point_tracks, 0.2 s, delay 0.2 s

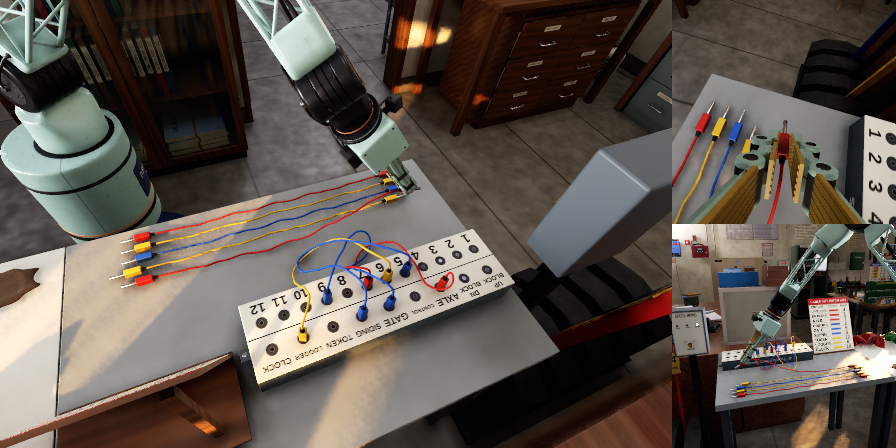R 156 -94 817, 49 35 80, 49 65 -58, 13. Base. Camera 700, 5 -62 -79
0: (383.5, 155.2, 0.721)
1: (399.3, 177.4, 0.826)
2: (408.0, 185.8, 0.807)
base: (0.000, 0.000, 0.000)

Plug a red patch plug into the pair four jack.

0: (400.4, 143.4, 0.696)
1: (408.3, 176.1, 0.799)
2: (414.4, 180.9, 0.788)
